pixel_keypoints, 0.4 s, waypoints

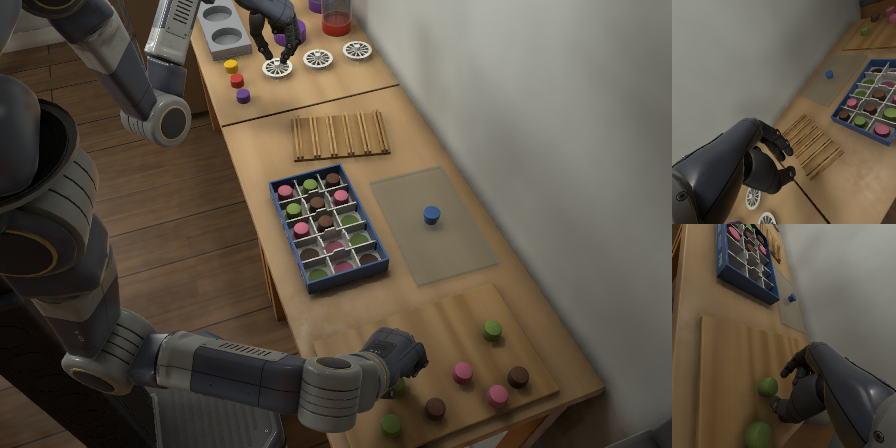R 89 229 829, 32 63 71, 37 -77 51, 18, tips 15 24 124, 15 70 126, 6 43 74, -10 40 66, -21 39 60. L -114 -326 1062, 0 61 79, -100 -4 3, 13, tips 15 -33 124, 24 -61 126, 6 -61 126, -10 -40 66, -22 -39 59. Base. Camera 852, 0 -61 -79

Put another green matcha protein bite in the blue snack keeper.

R537667501555740502562709499t500500500i500499500m500500500r500500500l500500500 L434158500430245500450246500t500500500i500501500m500500500r500500500l500500500 B500500500
